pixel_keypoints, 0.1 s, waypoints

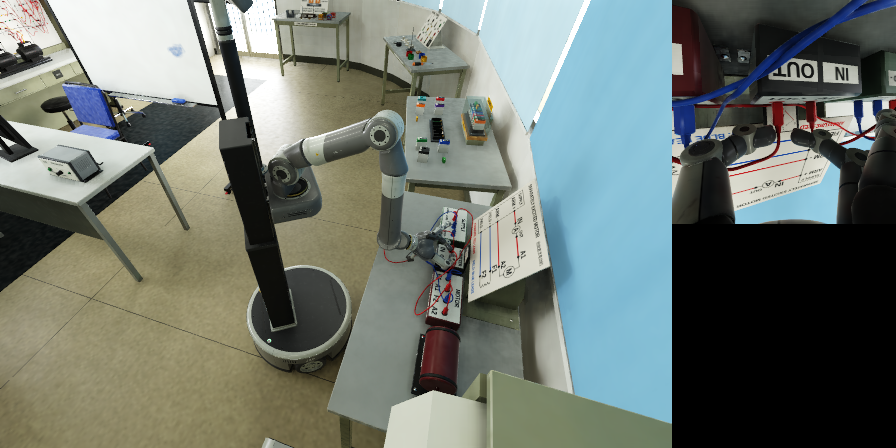R 455 112 1251, 93 22 28, -1 -77 64, 17, tips 0 -22 159, 30 119 162, 0 18 159, -30 120 161. Base. Camera 1062, -3 -71 -70

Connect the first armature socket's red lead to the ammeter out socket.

R584532494612549490609533497t500492500i500507494m500505501r500505496 B500500499
